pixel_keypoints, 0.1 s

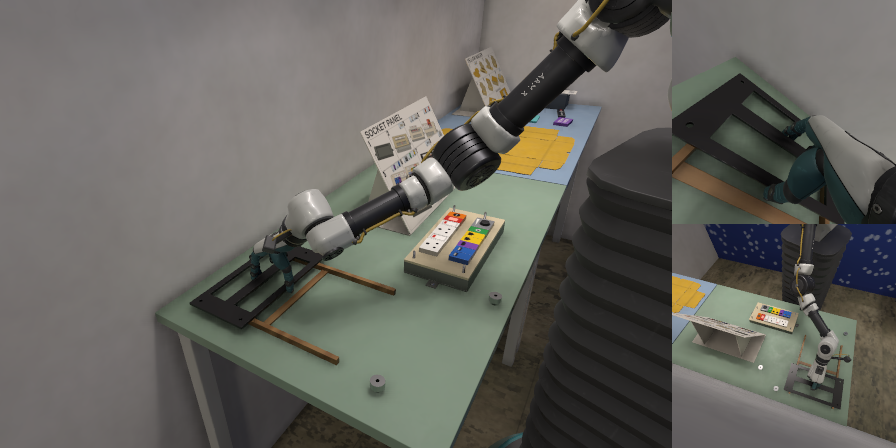R -140 126 973, 3 87 49, -83 -25 49, 82, tips 15 1 124, 23 98 127, 6 98 125, -10 40 59, -21 40 54. Base. Camera 599, -4 -87 -48

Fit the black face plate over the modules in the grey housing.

R431511499452590503422571495t501533498i499488502m500482499r500501498l500501499 B500500500
